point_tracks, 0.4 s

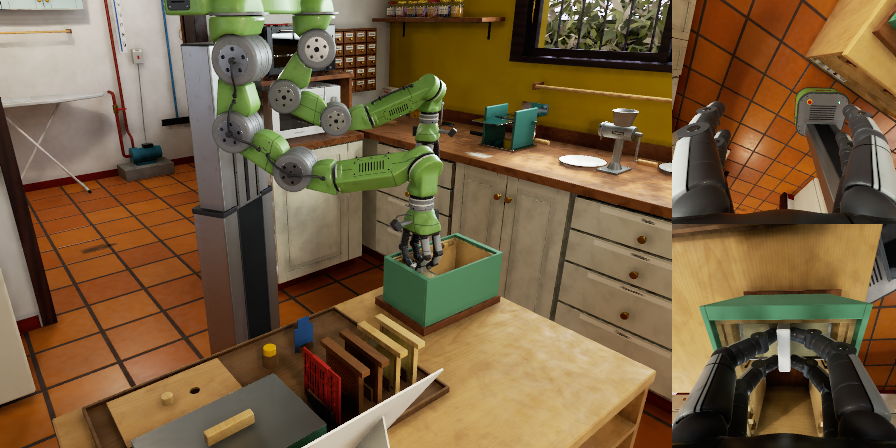R 210 101 1283, 4 94 34, -56 -26 78, 7, tips 18 -11 146, 18 12 146, -18 12 146, -18 -11 146. L 295 -184 1686, 1 93 38, -40 35 -85, 126, tips 18 74 147, 18 -74 147, -18 -74 147, -18 74 147. Base. Camera 725, -1 -93 -38
0: (420.2, 218.3, 1.242)
1: (423.0, 265.4, 1.272)
2: (415.4, 261.8, 1.294)
3: (0.018, -0.011, 0.146)
4: (0.018, 0.012, 0.146)
5: (-0.018, 0.012, 0.146)
6: (-0.018, -0.011, 0.146)
10: (427.0, 130.4, 1.641)
11: (419.1, 172.8, 1.624)
12: (430.5, 161.3, 1.748)
13: (0.018, 0.074, 0.147)
14: (0.018, -0.074, 0.147)
15: (-0.018, -0.074, 0.147)
16: (-0.018, 0.074, 0.147)
base: (0.000, 0.000, 0.000)

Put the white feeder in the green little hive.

0: (419.9, 221.7, 1.246)
1: (421.7, 268.1, 1.279)
2: (416.2, 265.5, 1.295)
3: (0.018, 0.012, 0.132)
4: (0.018, -0.020, 0.127)
5: (-0.018, -0.019, 0.128)
6: (-0.018, 0.022, 0.124)
10: (427.0, 130.4, 1.641)
11: (419.1, 172.7, 1.624)
12: (430.5, 161.2, 1.748)
